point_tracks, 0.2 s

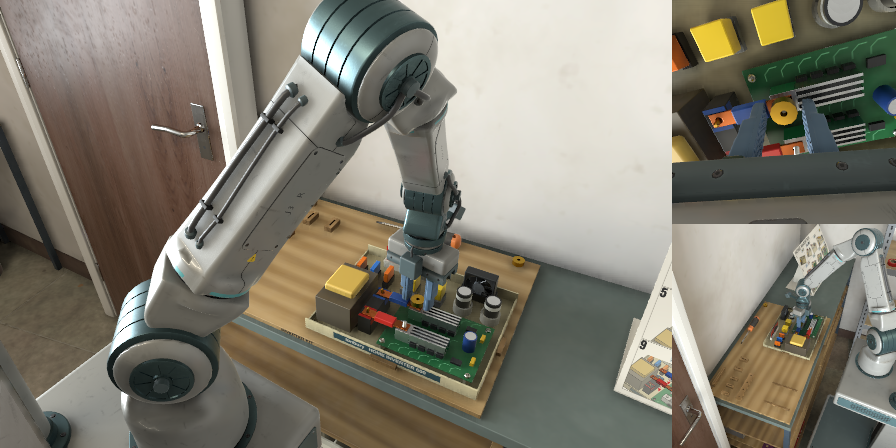R 145 130 898, 2 82 58, 76 36 -54, 33. Base. Camera 702, -2 -82 -57
0: (422.4, 242.6, 0.829)
1: (404.5, 289.9, 0.912)
2: (430.0, 303.0, 0.884)
base: (0.000, 0.000, 0.000)

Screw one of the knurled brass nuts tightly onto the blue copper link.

0: (422.6, 242.4, 0.829)
1: (404.6, 289.8, 0.913)
2: (430.2, 302.9, 0.884)
